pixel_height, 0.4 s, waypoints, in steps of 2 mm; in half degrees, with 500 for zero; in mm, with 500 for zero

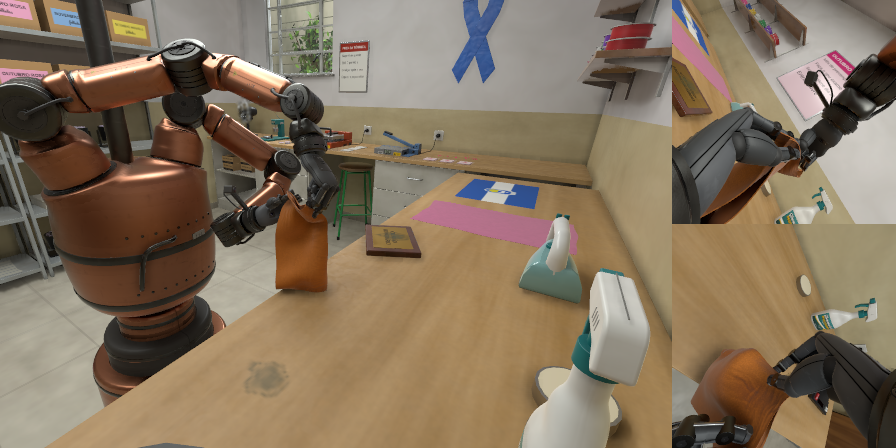R -39 214 614, -31 95 -5, 74 20 -65, 0, tips 12 28 105, 15 38 104, 5 38 53, -8 36 47. L -95 194 669, 43 -52 -74, -86 3 -52, 0, tips 11 -31 106, 21 -41 105, 6 -44 107, -8 -36 47. Camera 1246, 1 36 93, 100 -2 0

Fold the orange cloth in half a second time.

R328221499500500500500t503523491i504480489m500500500r500500500 L304205508499500501500t503475490i496510496m498513493r500500500
